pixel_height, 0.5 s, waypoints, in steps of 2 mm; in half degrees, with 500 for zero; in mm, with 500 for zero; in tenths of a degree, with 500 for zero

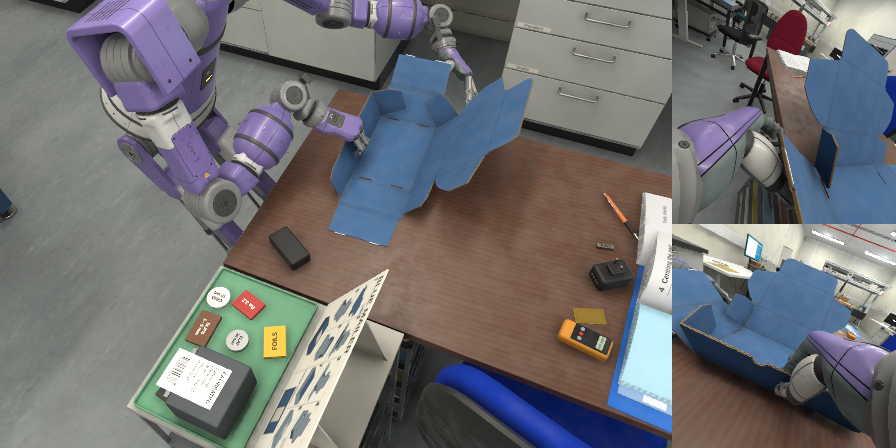R 9 988 982, 27 95 16, 92 -20 -34, 0, tips 15 38 124, 20 50 125, 5 52 124, -12 52 122. L 252 999 1149, -41 52 -75, -91 -18 37, 96, tips 15 12 123, 21 -106 124, 4 -107 125, -13 -107 122. Base. Camera 1771, -3 80 60, 100 4 0

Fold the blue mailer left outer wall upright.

R358143392504500511501t504529486i500482491m500494497r500494498 L446098386t500500501i500500500m500500500r501501500 B500500500
